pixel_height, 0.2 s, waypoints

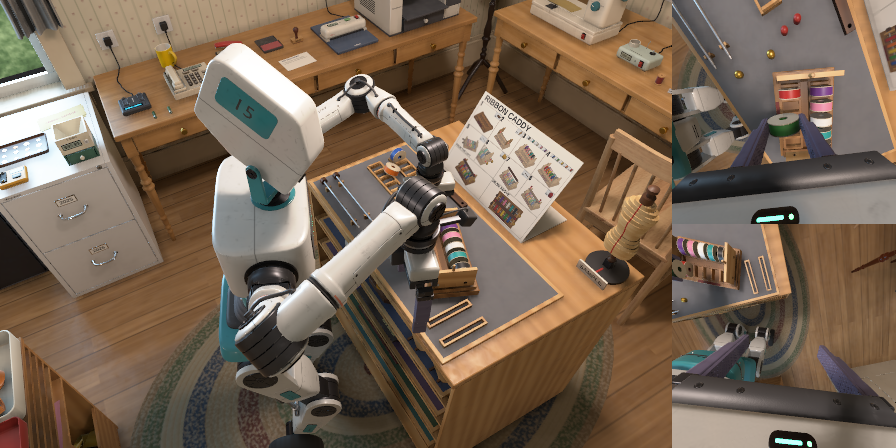R 98 796 515, 0 100 0, 11 0 -99, 128. L 188 1046 921, -1 100 1, 99 1 13, 54. Base. Camera 1212, -4 75 66, 100 6 0

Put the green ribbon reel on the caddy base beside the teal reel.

R410294417500500500500 L429238148499506499489 B500500500
